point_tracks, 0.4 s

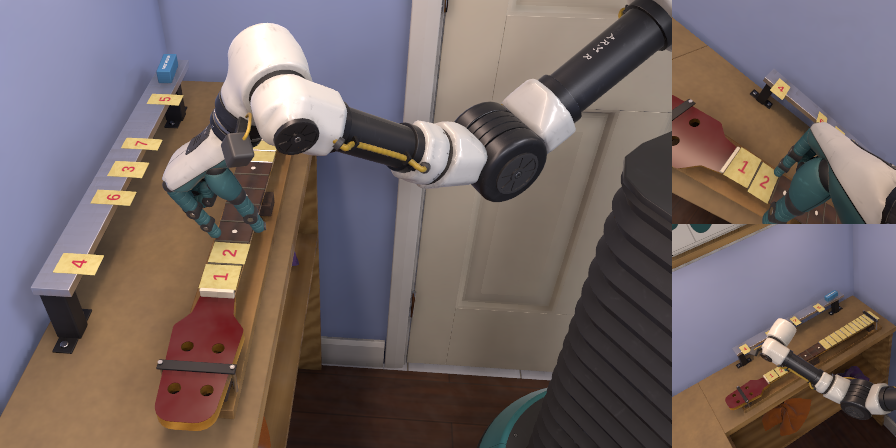R -147 5 803, 13 75 65, -99 4 15, 36, tips 9 -6 124, 18 46 124, 7 45 63, -10 43 56, -21 42 51. Base. Camera 617, 0 -75 -66
0: (185.3, 144.7, 0.724)
1: (235.4, 226.0, 0.798)
2: (190.3, 228.0, 0.807)
3: (0.009, -0.006, 0.124)
4: (0.018, 0.046, 0.124)
5: (0.007, 0.045, 0.063)
6: (-0.010, 0.043, 0.056)
7: (-0.021, 0.042, 0.051)
base: (0.000, 0.000, 0.000)

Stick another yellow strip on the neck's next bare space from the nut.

0: (186.0, 144.3, 0.722)
1: (236.1, 225.9, 0.797)
2: (191.1, 227.8, 0.805)
4: (0.018, 0.048, 0.125)
5: (0.007, 0.045, 0.064)
7: (-0.022, 0.042, 0.051)
